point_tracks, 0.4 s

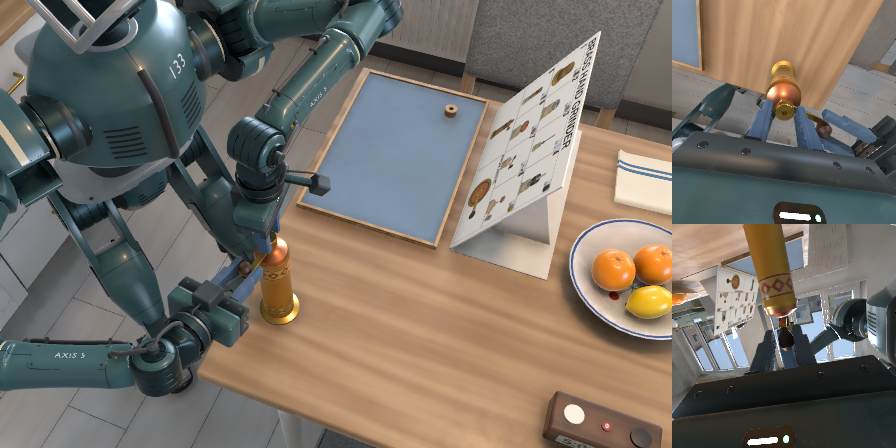R -139 72 1028, 48 -57 67, -87 -40 29, 25. L -106 19 1052, 0 59 81, -28 77 -57, 32. Base. Camera 1843, 0 -59 -81
0: (197.1, 321.8, 0.947)
1: (257.4, 276.0, 1.021)
2: (233.1, 263.8, 1.034)
10: (260.9, 186.5, 0.955)
11: (262.1, 247.8, 1.037)
12: (273.1, 222.2, 1.067)
base: (0.000, 0.000, 0.000)

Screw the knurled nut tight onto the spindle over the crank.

0: (197.0, 321.6, 0.947)
1: (257.3, 275.8, 1.021)
2: (233.0, 263.6, 1.034)
10: (260.7, 186.7, 0.955)
11: (272.9, 242.4, 1.044)
12: (262.5, 227.7, 1.061)
